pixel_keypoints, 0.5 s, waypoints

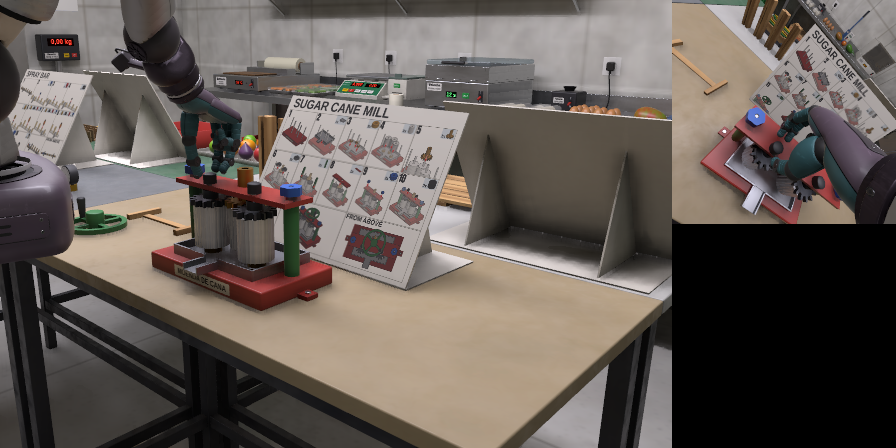R -207 -93 1085, -1 96 28, 56 -23 80, 33, tips 15 23 125, 24 71 125, 6 71 125, -10 40 64, -21 39 58. Base. Camera 391, 1 -96 -28

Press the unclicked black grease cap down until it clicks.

R394273451384396450409388456t500499500i500502500m500501500r500500501l501499501 B500500500
